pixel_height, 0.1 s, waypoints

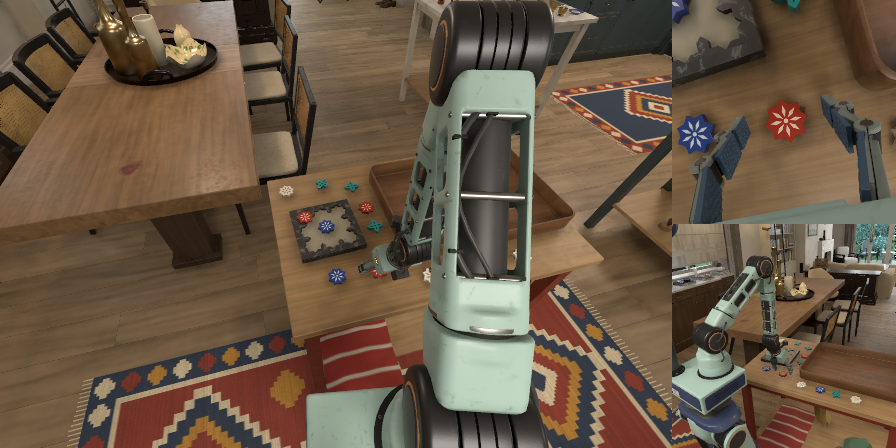R 122 727 463, -11 90 41, 97 1 25, 88. Base. Camera 762, 0 76 65, 100 0 0

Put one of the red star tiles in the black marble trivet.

R378266031501500500479 B500500500
